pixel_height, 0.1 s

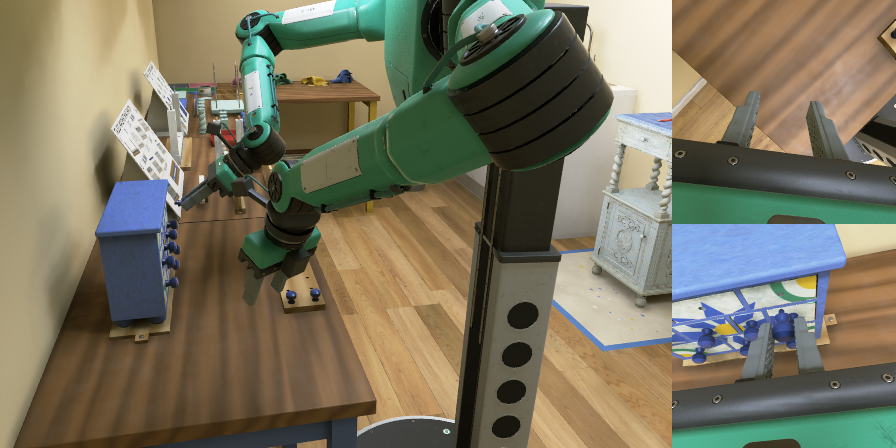R -315 443 1179, -80 58 -16, -20 -1 98, 20. L -106 440 789, -31 90 29, 68 0 73, 46. Base. Camera 625, 0 39 92, 100 -1 0

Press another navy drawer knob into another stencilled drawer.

R183202180500499501490 L263289185 B500500500
